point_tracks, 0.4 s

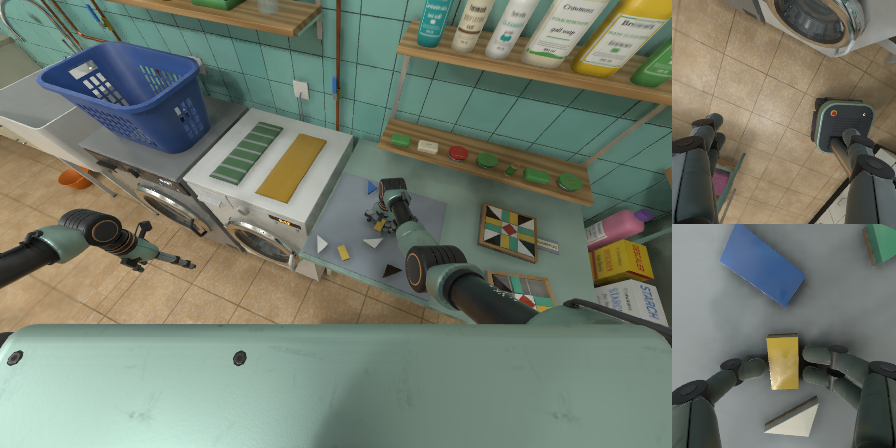R 177 7 908, 0 50 87, 87 43 -25, 35, tips 0 -27 129, 12 26 130, -12 26 130. L -510 124 671, 0 50 87, 100 0 0, 126, tips 0 75 145, 12 -74 147, -12 -74 147. Base. Camera 801, 0 -50 -87
0: (384.1, 208.2, 0.804)
1: (372.3, 221.7, 0.915)
2: (384.9, 227.6, 0.901)
3: (0.000, -0.027, 0.129)
4: (0.012, 0.026, 0.130)
5: (-0.012, 0.026, 0.130)
10: (133.4, 248.4, 0.567)
11: (189.0, 264.6, 0.671)
12: (140.3, 264.5, 0.671)
13: (0.000, 0.075, 0.145)
14: (0.012, -0.074, 0.147)
15: (-0.012, -0.074, 0.147)
base: (0.000, 0.000, 0.000)

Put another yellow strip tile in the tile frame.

0: (384.1, 208.9, 0.807)
1: (372.3, 222.3, 0.918)
2: (384.8, 228.1, 0.905)
3: (0.000, -0.026, 0.129)
4: (0.012, 0.024, 0.130)
5: (-0.012, 0.024, 0.130)
10: (133.3, 248.4, 0.567)
11: (188.9, 264.6, 0.671)
12: (140.2, 264.5, 0.671)
